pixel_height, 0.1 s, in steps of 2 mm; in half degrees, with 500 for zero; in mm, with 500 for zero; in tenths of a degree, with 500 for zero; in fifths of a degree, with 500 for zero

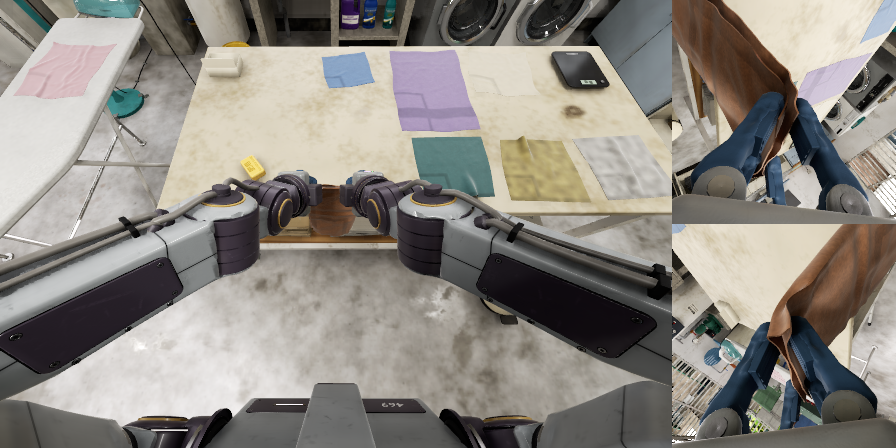R 34 394 233, -24 75 61, 0 63 -77, 2. L -52 393 233, 23 75 62, -1 -63 78, 2. Base. Head 0 69. Camera 1481, 0 93 36, 100 0 0

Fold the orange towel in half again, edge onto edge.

R352188546498500500498 L309188546499500500498
